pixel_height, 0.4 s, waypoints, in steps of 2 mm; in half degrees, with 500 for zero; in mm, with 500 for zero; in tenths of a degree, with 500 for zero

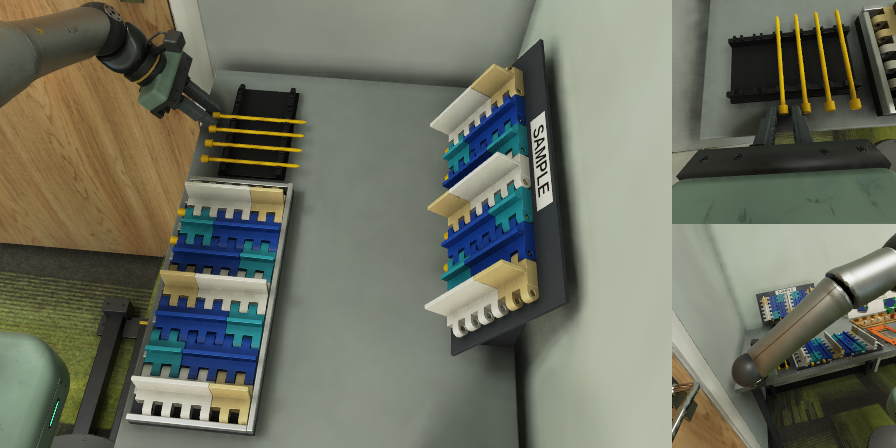R -210 851 762, 64 77 -7, -10 0 -99, 20. Base. Camera 1695, 0 84 54, 100 0 0

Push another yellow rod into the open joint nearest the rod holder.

R209112423500500500480 B500500500
